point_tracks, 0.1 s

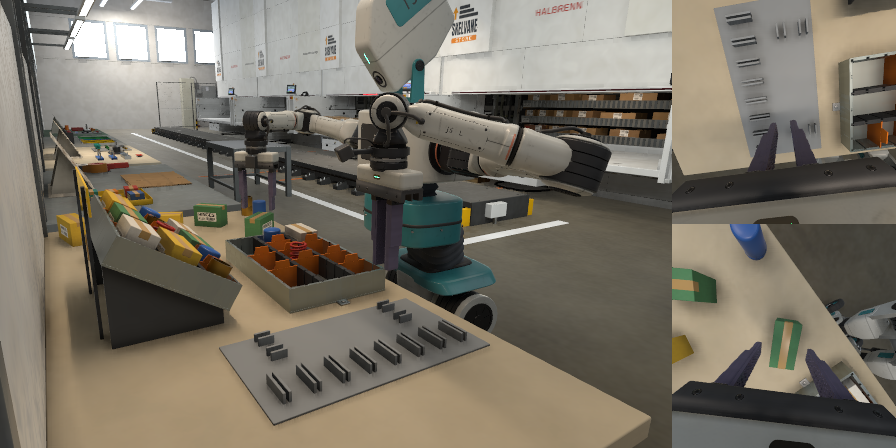R -244 -59 1468, -1 97 25, 96 8 -27, 82. L 88 64 838, -1 97 25, -52 -22 83, 24. Base. Camera 1259, 1 -97 -25
0: (255.9, 166.1, 1.438)
1: (242.6, 203.1, 1.482)
2: (272.3, 205.3, 1.454)
10: (386.6, 193.0, 0.808)
11: (377.0, 255.5, 0.856)
12: (391.9, 262.4, 0.819)
base: (0.000, 0.000, 0.000)

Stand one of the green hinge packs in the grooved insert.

0: (256.3, 167.7, 1.439)
1: (242.9, 204.7, 1.483)
2: (272.6, 206.9, 1.455)
